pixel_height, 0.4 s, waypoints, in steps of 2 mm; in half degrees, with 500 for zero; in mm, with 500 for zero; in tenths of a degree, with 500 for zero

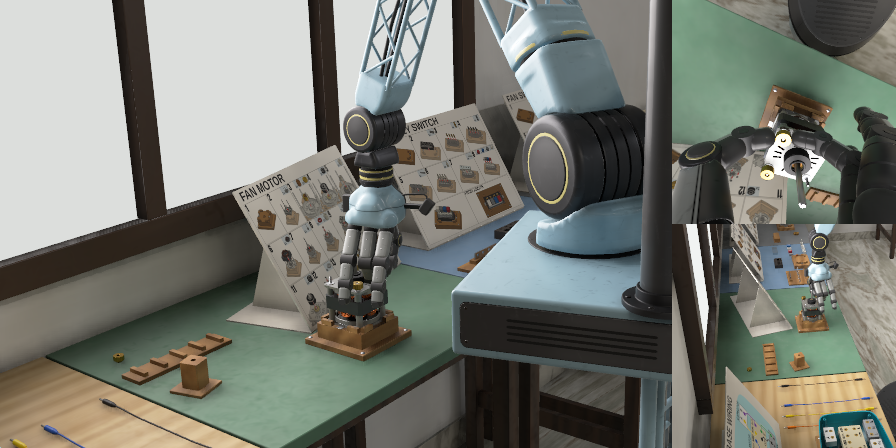R 47 606 1685, 0 100 0, -39 0 -92, 19, tips 0 -23 158, 30 99 174, 0 19 160, -30 99 175. Base. Camera 1524, -2 29 96, 100 6 0

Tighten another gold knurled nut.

R380277459500500500506t500496500i500515491m500503500r500516490 B500500500
